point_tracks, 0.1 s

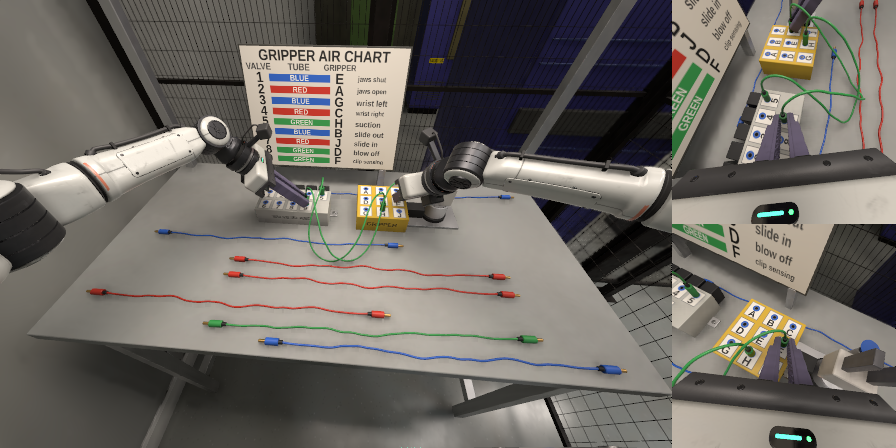R 175 -74 651, -17 9 98, 96 -20 18, 13. L -90 -66 644, 61 41 68, 26 71 -66, 13. Camera 1358, 0 -68 -73
0: (422.6, 185.1, 0.533)
1: (393.9, 196.9, 0.648)
2: (404.8, 194.7, 0.654)
10: (265.5, 173.8, 0.562)
11: (302.5, 202.3, 0.633)
12: (300.5, 194.6, 0.655)

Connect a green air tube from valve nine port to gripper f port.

0: (423.2, 184.5, 0.532)
1: (391.8, 197.3, 0.645)
2: (407.9, 194.2, 0.654)
10: (265.1, 172.9, 0.560)
11: (302.5, 203.7, 0.627)
12: (299.6, 192.3, 0.658)
